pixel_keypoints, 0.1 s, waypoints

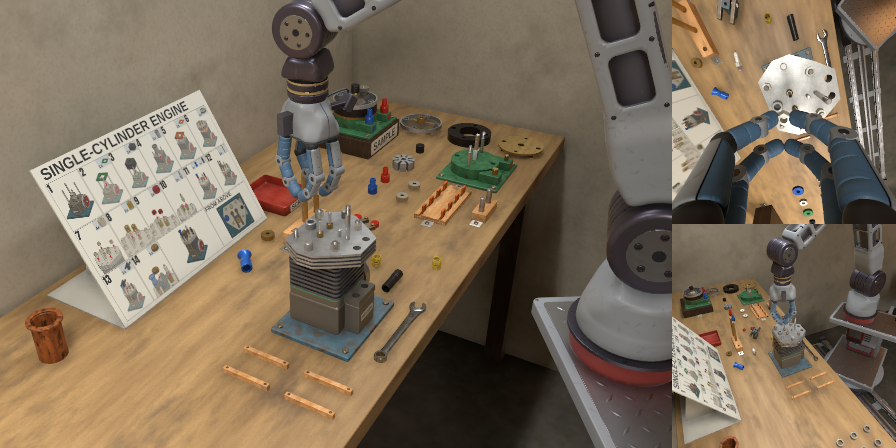R -41 -56 1072, -1 85 52, 67 39 -63, 9, tips 18 -12 147, 18 13 146, -18 7 145, -18 -8 145. Base. Camera 761, 0 -86 -52

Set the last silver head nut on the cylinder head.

R449379493447482489457488497t500502499i500497499m500502501r500498501 B500500500
